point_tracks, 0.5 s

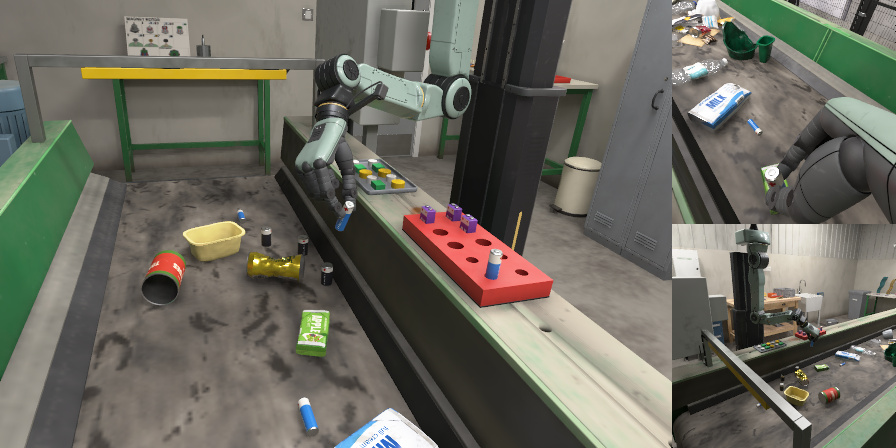R 14 -32 904, 33 92 20, -64 38 -67, 2, tips 20 42 148, 21 72 150, 8 54 76, -14 51 68. Base. Camera 590, 5 -91 -41
0: (320.8, 143.6, 0.879)
1: (346.5, 203.4, 0.911)
2: (338.9, 207.6, 0.896)
3: (0.020, 0.042, 0.148)
4: (0.021, 0.072, 0.150)
5: (0.008, 0.054, 0.076)
6: (-0.014, 0.051, 0.068)
base: (0.000, 0.000, 0.000)

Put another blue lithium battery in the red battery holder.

0: (349.4, 141.3, 0.814)
1: (388.4, 200.2, 0.837)
2: (383.7, 204.6, 0.821)
3: (0.022, 0.059, 0.143)
4: (0.024, 0.055, 0.145)
5: (0.008, 0.053, 0.077)
